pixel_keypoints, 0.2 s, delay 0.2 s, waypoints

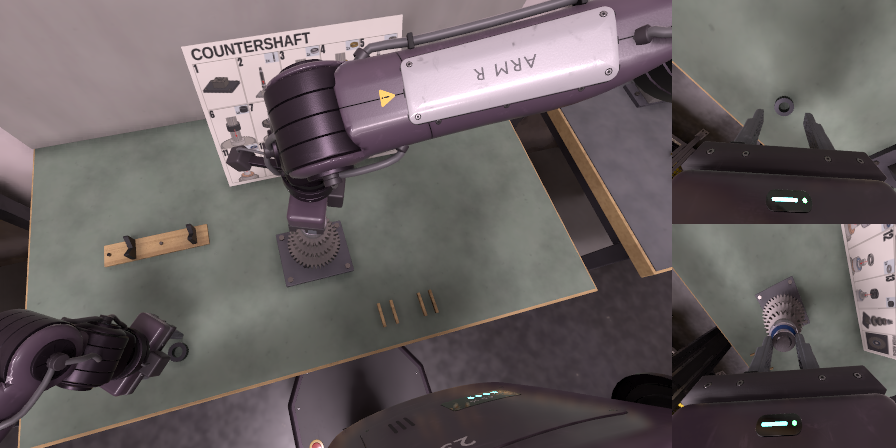R -38 -13 540, -4 35 93, 9 -93 35, 32. L -311 231 606, -4 35 94, 47 -82 33, 57. Base. Camera 1577, 5 -35 -94

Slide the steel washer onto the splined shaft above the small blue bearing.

R475439520475497527477480505 L293690500342659500315720500 B500500500
